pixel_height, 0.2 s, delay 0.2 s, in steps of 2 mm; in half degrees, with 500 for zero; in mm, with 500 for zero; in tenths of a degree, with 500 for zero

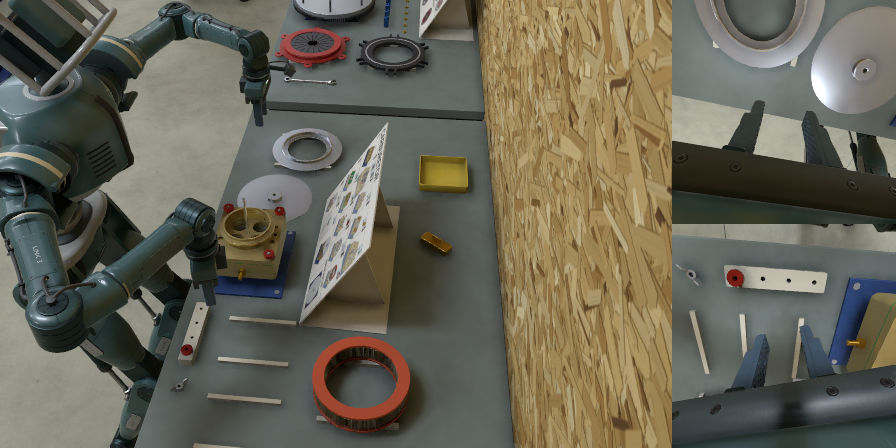R -273 1067 935, 0 100 0, -19 0 98, 35. L -212 1037 1526, 0 100 0, -11 0 -99, 43. Base. Camera 2019, -1 68 73, 100 1 0

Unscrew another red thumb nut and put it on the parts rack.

R219282478500533500500 B500500500
